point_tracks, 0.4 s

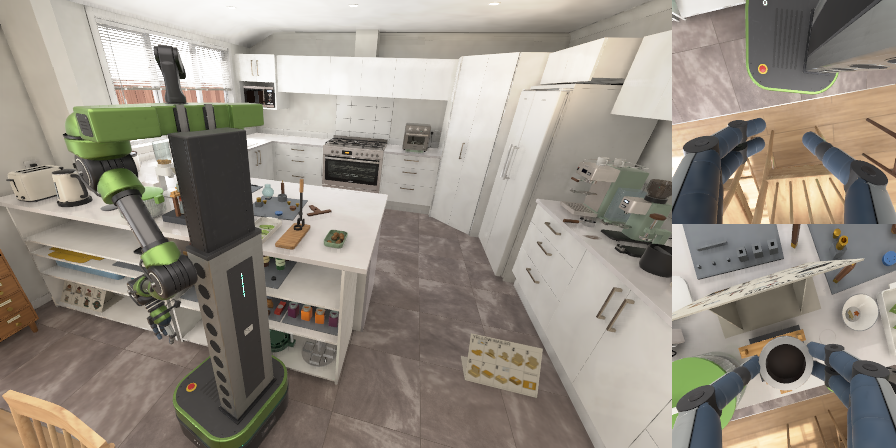R -874 -372 1639, 9 78 62, 90 20 -39, 46, tips 0 -30 144, 12 32 146, -12 33 147. L -669 448 1107, -4 90 43, 86 25 -44, 40, tips 0 29 145, 12 -28 146, -12 -28 146. Base. Camera 1675, 4 -90 -44
0: (176.9, 139.5, 1.565)
1: (181.9, 158.7, 1.652)
2: (189.7, 160.0, 1.626)
3: (0.000, -0.030, 0.144)
4: (0.012, 0.032, 0.146)
5: (-0.012, 0.033, 0.147)
10: (158.8, 313.2, 1.055)
11: (170.3, 339.7, 1.093)
12: (161.4, 333.1, 1.120)
13: (0.000, 0.029, 0.145)
14: (0.012, -0.028, 0.146)
15: (-0.012, -0.028, 0.146)
base: (0.000, 0.000, 0.000)

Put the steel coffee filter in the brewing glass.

0: (167.3, 148.9, 1.548)
1: (173.1, 168.0, 1.631)
2: (179.8, 168.9, 1.615)
3: (0.000, 0.000, 0.133)
4: (0.012, 0.006, 0.138)
5: (-0.012, 0.006, 0.139)
14: (0.012, -0.027, 0.147)
15: (-0.012, -0.027, 0.147)
